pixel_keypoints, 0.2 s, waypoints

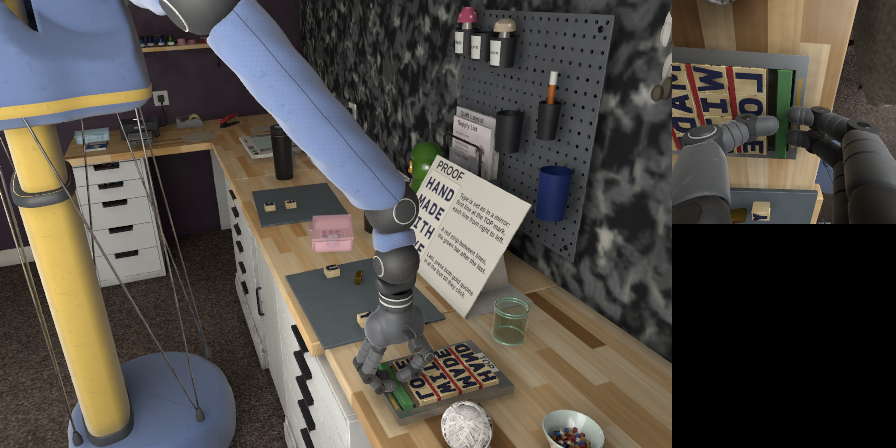R 110 300 996, 3 90 43, -95 16 -28, 8, tips 0 -18 159, 15 13 160, -15 13 160. Base. Camera 1460, -4 -91 -41

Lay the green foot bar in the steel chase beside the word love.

R557658499564731501548737499t500496500i500504500m500504500 B500500500
